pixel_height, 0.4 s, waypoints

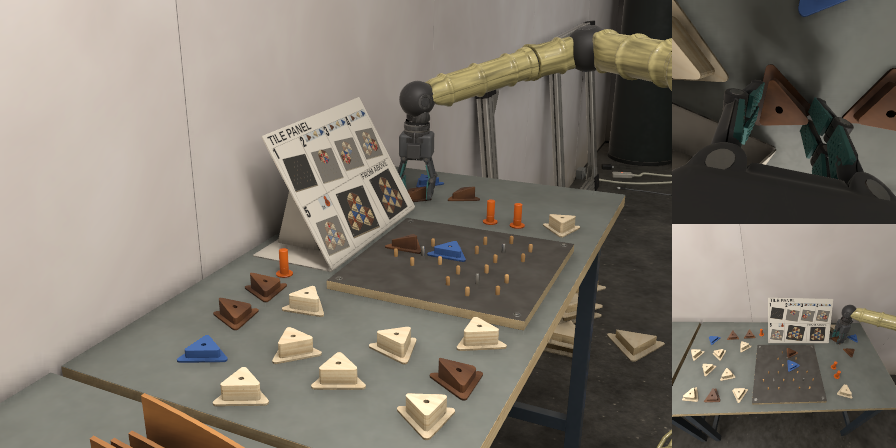R 187 599 1828, 0 100 0, 96 0 -26, 58. Base. Camera 625, -1 35 94, 100 3 0

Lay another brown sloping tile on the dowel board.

R415189025500500500476 B500500500
